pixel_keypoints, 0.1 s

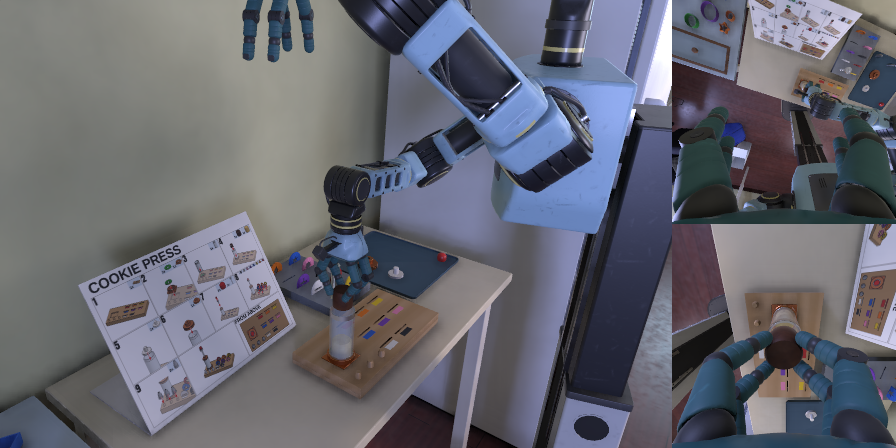R 15 131 1037, -3 91 41, -80 -26 53, 22, tips 19 -19 131, 19 20 131, -19 18 131, -19 -19 131. L -80 -258 752, -2 91 41, 32 -38 87, 112, tips 19 66 131, 19 -66 131, -19 -66 131, -19 66 131. Base. Camera 745, 2 -91 -41

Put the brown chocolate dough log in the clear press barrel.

R509514501512597505502591497t500504499i500494499m500492498r500507498 L442118500462230500424241500 B500500500
